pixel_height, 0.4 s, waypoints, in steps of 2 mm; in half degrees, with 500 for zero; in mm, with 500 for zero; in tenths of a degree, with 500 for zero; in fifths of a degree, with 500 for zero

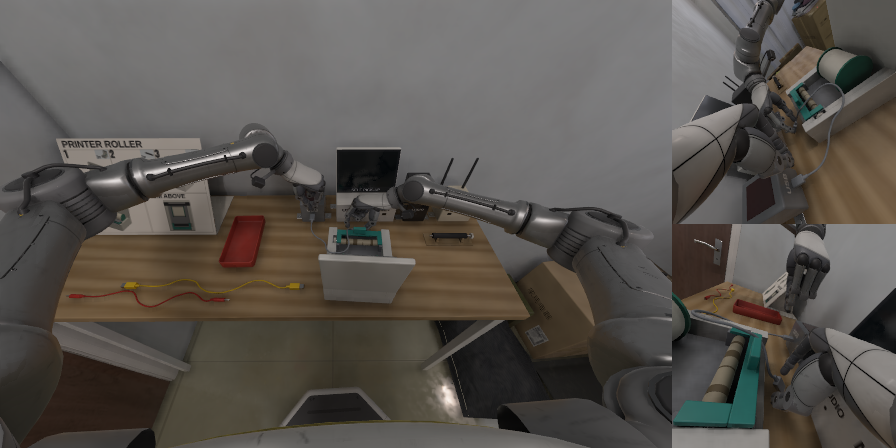R 61 563 488, -33 93 -15, -89 -25 39, 17, tips 15 27 134, 16 74 136, 7 47 80, -11 44 72. L -72 476 496, 0 100 9, -100 0 -1, 0, tips 18 -46 134, 18 -55 136, 7 -48 68, -11 -47 60. Base. Head -3 48. Camera 1450, 0 75 67, 100 0 0

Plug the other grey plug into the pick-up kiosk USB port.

R353228440499502500499t500500500i500500500m500500500r501500500 L311205487t503473487i506528486m500501500r500500500 B500500500
